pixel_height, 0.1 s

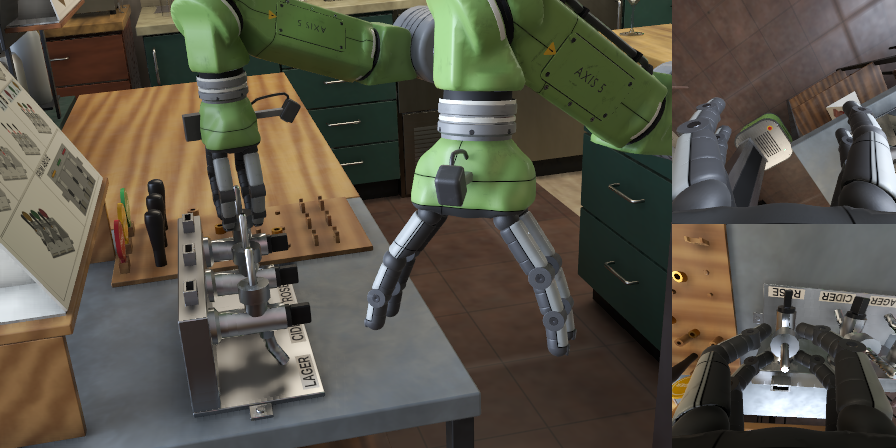R -151 373 970, 0 100 0, 29 0 -96, 26, tips 19 -21 146, 18 21 146, -18 21 146, -18 -21 146. L 84 333 588, -8 98 -18, -92 0 39, 126, tips 18 74 147, 18 -74 147, -18 -74 147, -18 74 147. Base. Camera 501, -3 38 92, 100 7 0

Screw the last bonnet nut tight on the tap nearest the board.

R239211128500449500500t500500500i500500500m500500500r500500500 L468318168 B500500500
